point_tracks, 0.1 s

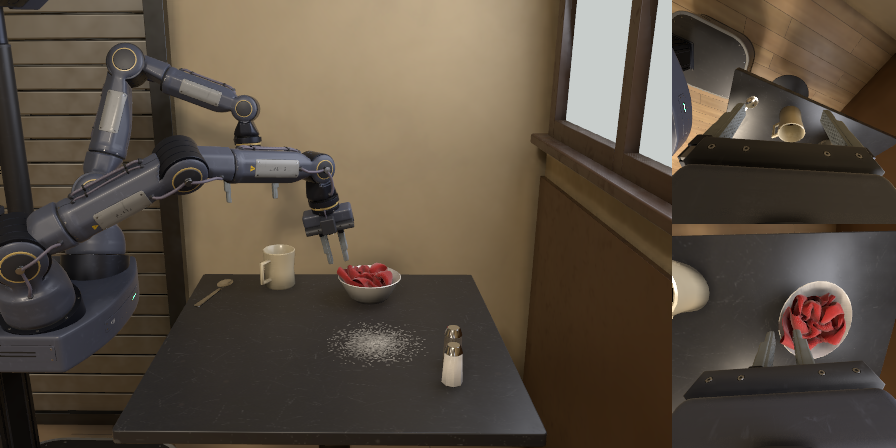R 4 76 1546, 22 90 38, 98 -20 -9, 25. L -218 -73 1721, 5 99 16, 95 -10 30, 110. Camera 1365, -1 -96 -29
0: (325.0, 208.8, 1.500)
1: (327.2, 257.3, 1.548)
2: (346.2, 253.5, 1.543)
10: (247.8, 148.5, 1.702)
11: (275.5, 192.7, 1.741)
12: (226.2, 197.1, 1.701)

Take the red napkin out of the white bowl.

0: (325.0, 208.7, 1.501)
1: (327.2, 257.2, 1.548)
2: (346.2, 253.4, 1.544)
10: (248.0, 148.6, 1.702)
11: (275.7, 192.8, 1.741)
12: (226.4, 197.1, 1.701)
